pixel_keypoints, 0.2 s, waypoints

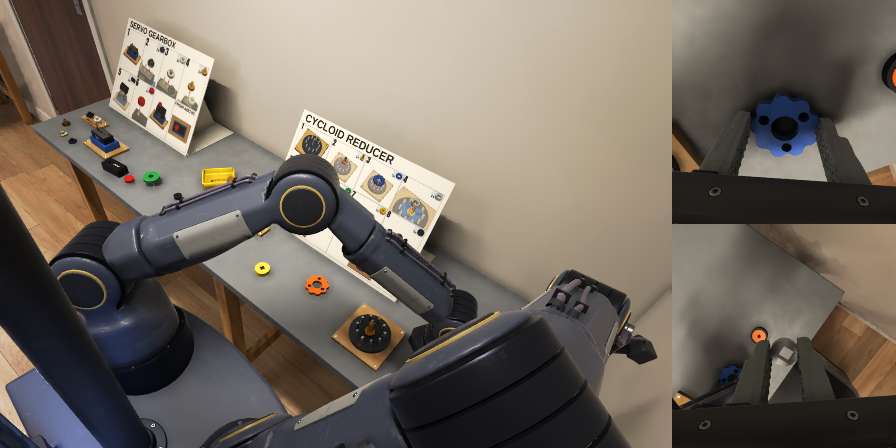R 295 253 629, 10 72 69, -2 70 -72, 21. L 171 307 840, -8 72 69, 35 67 -65, 53. Base. Camera 809, 8 -71 -70

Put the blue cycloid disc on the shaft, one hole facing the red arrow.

R720694500697746488701766512 L602680487595750492579706485 B500500500
